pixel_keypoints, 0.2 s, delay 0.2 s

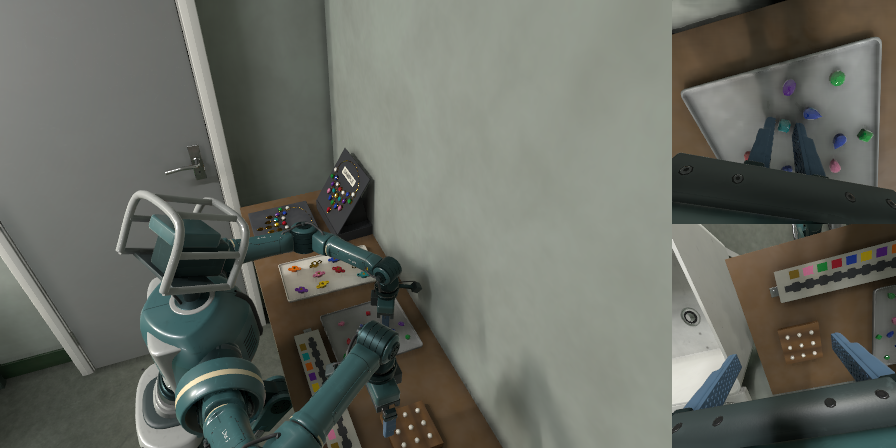R 84 371 948, 5 78 63, -31 -59 75, 110. L 150 289 1383, 5 78 62, -15 62 -77, 22. Base. Camera 1124, -5 -78 -63

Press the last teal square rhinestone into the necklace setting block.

L549602501 B500500500
